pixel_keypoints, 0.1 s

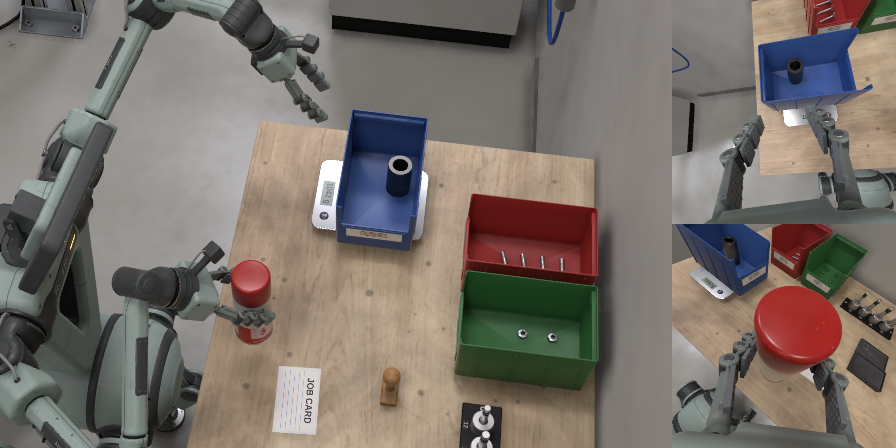R -133 125 1786, 68 14 72, 38 77 -51, 64. L -31 -232 1984, 53 49 69, -5 83 -56, 64. Camera 1747, 2 -56 -83

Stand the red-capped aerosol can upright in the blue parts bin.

R382559500429544498444597501 L446254500481338500484286500
